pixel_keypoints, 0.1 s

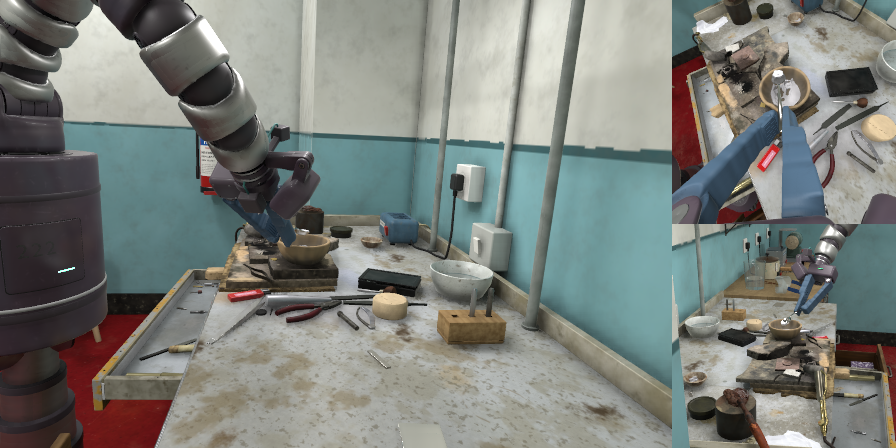R -94 22 810, 18 57 80, 96 8 -27, 8. Camera 304, 5 -98 -20

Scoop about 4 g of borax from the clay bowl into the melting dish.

R429455499444513498454514501
